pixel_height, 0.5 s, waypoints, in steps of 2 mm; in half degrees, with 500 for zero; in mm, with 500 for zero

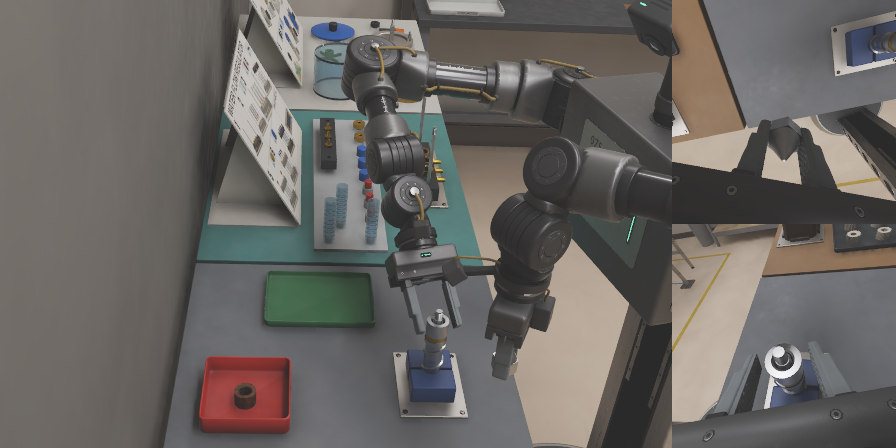R 203 903 1073, 24 58 -77, -95 0 -30, 52. L 261 795 872, 1 100 0, 41 0 91, 30. Camera 1900, 3 56 83, 100 -5 0

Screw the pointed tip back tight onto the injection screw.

R431299509500500500515 L487341546500500500470
